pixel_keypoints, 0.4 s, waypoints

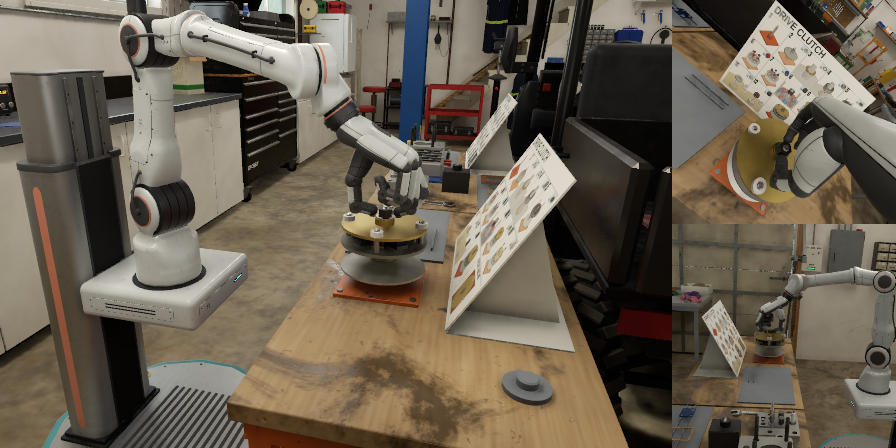R 90 -10 905, -1 94 34, 100 5 -9, 14, tips 24 42 154, 24 91 156, 9 62 105, -14 57 94, -30 56 84. Base. Camera 419, 1 -94 -33

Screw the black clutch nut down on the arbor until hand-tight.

R551394500541490500556491500t500503500i500497500m500499500r500501500l499500500 B500500500
